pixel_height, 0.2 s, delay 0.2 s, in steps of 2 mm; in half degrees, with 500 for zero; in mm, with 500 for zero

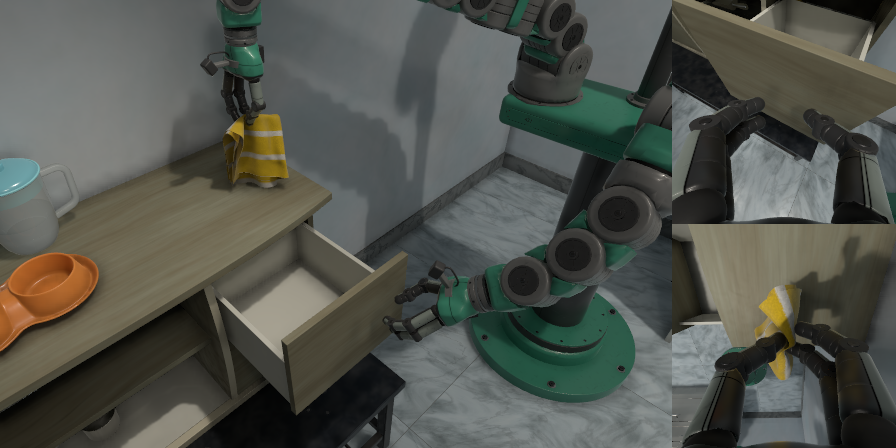R -185 447 881, -5 100 -4, -71 -1 70, 2, tips 0 -6 144, 12 19 146, -12 7 147. L 99 669 565, -77 57 27, 32 0 95, 42, tips 0 30 146, 12 -29 147, -12 -29 146. Camera 1407, -1 64 77, 100 2 0

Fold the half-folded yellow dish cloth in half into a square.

R241119473500500500498t500509495i500500500m500488495 L398311369t500500500i500500500m500500500
